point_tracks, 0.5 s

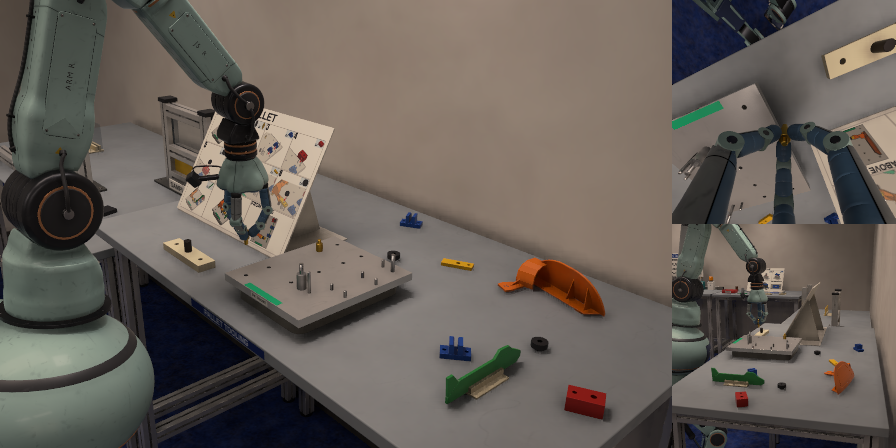R -173 13 1286, 1 92 40, 21 -39 89, 8, tips 0 -12 146, 12 6 145, -10 5 146. Base. Camera 612, 1 -92 -38
0: (241.2, 170.3, 1.238)
1: (242.6, 232.6, 1.274)
2: (247.4, 226.7, 1.299)
3: (0.000, -0.012, 0.146)
4: (0.012, 0.006, 0.145)
5: (-0.010, 0.005, 0.146)
base: (0.000, 0.000, 0.000)

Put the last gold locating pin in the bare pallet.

0: (263.9, 187.2, 1.226)
1: (263.6, 249.1, 1.263)
2: (268.2, 245.1, 1.280)
3: (0.000, -0.001, 0.140)
4: (-0.002, -0.001, 0.137)
5: (0.005, -0.003, 0.137)
